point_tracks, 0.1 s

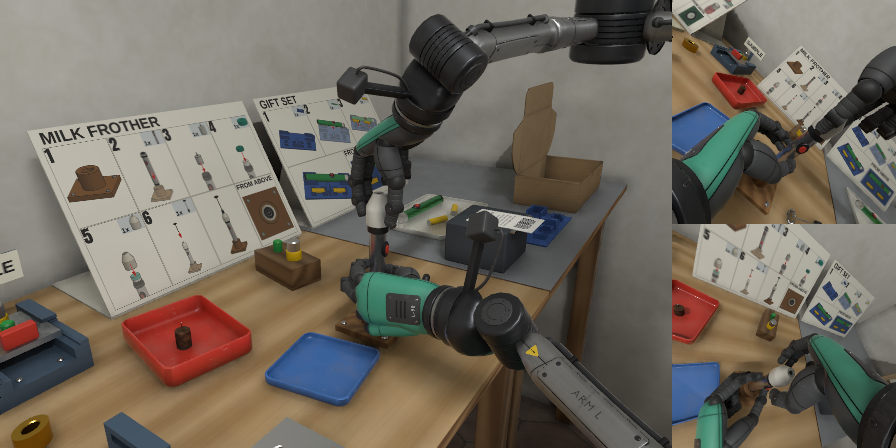R 55 -17 667, 2 94 34, -46 -30 84, 41, tips 15 19 124, 24 74 126, 6 74 125, -10 40 65, -21 39 60. L 54 62 688, -6 -17 98, 100 -4 5, 17, tips 14 -29 124, 24 -60 126, 6 -61 125, -10 -43 56, -22 -41 51. Base. Camera 383, -2 -94 -34
0: (378.6, 116.6, 0.626)
1: (390.5, 216.9, 0.642)
2: (365.8, 204.0, 0.693)
3: (0.015, 0.019, 0.124)
4: (0.024, 0.074, 0.126)
5: (0.006, 0.074, 0.125)
6: (-0.010, 0.040, 0.065)
7: (-0.021, 0.039, 0.060)
10: (389.9, 297.8, 0.570)
11: (389.0, 269.1, 0.689)
12: (361.5, 270.4, 0.687)
13: (0.014, -0.029, 0.124)
14: (0.024, -0.060, 0.126)
15: (0.006, -0.061, 0.125)
16: (-0.010, -0.043, 0.056)
17: (-0.022, -0.041, 0.051)
base: (0.000, 0.000, 0.000)

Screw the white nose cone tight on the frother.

0: (379.0, 117.0, 0.626)
1: (397.8, 215.1, 0.649)
2: (359.1, 206.4, 0.685)
6: (-0.010, 0.040, 0.066)
10: (390.2, 297.7, 0.570)
11: (383.5, 269.4, 0.689)
12: (367.5, 270.2, 0.688)
13: (0.016, -0.048, 0.118)
14: (0.022, -0.049, 0.122)
15: (0.006, -0.055, 0.123)
16: (-0.011, -0.043, 0.056)
17: (-0.021, -0.041, 0.051)
